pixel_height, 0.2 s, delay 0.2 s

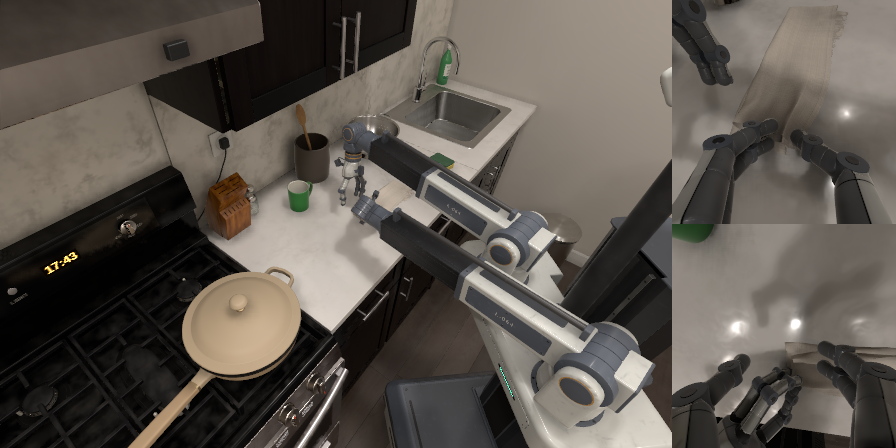R 76 886 1064, 0 97 -23, 64 17 75, 73, tips 0 -46 146, 12 44 147, -12 44 147. L 142 933 1009, 16 74 65, 88 20 -44, 14, tips 0 16 145, 12 -14 146, -12 -18 147. Camera 952, 2 69 72, 100 -2 0

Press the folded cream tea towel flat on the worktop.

R350196067500500500501t500500500i500500500m500501500 L368217015504500508486t500471484i500524489m500528488
